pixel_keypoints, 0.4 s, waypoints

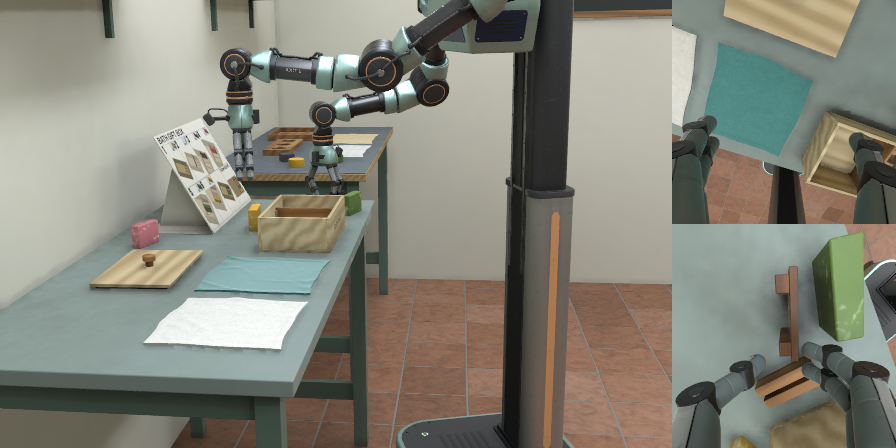R -34 -85 2431, 2 97 24, 81 12 -57, 35, tips 0 -27 145, 12 26 146, -12 25 146. L -211 -126 1902, 3 97 24, -16 -23 96, 126, tips 0 75 145, 12 -74 147, -12 -74 147. Base. Camera 563, -2 -97 -24

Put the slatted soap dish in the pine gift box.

R493392510t500502500i500499500m500498500 L404337500405408500409425500 B500500500
